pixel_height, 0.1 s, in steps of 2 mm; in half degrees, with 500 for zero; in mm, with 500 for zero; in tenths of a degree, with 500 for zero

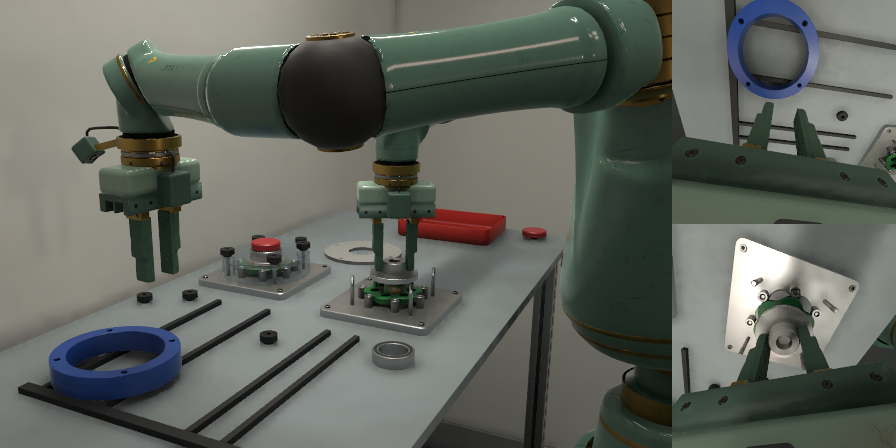R 87 301 1002, 0 100 0, 100 0 6, 36. L -206 236 767, 0 100 0, 53 0 85, 27. Base. Camera 1195, 0 24 97, 100 0 0

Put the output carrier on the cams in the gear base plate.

R394261446500500500465 L157266479 B500500500
